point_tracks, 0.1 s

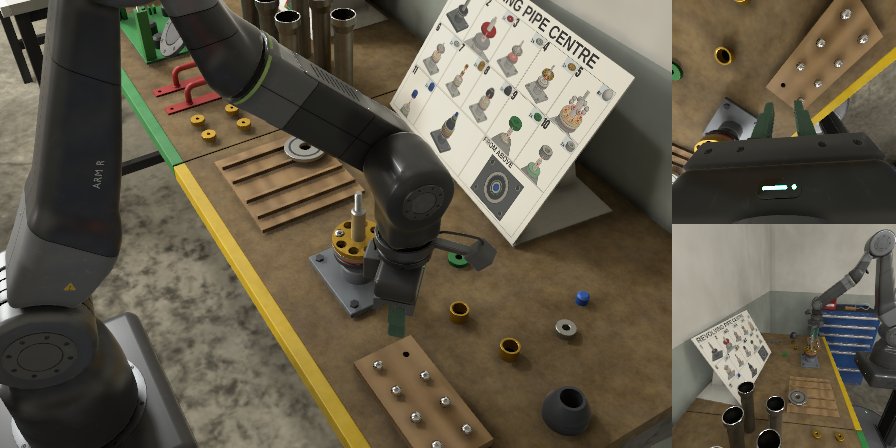R 80 116 910, 2 72 70, -27 67 -69, 27. Base. Camera 809, -2 -72 -69
0: (403.6, 249.4, 0.827)
1: (402.6, 301.3, 0.927)
2: (394.9, 330.1, 0.894)
base: (0.000, 0.000, 0.000)

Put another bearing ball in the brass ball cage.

0: (416.6, 269.1, 0.823)
1: (414.9, 318.6, 0.923)
2: (407.1, 349.9, 0.889)
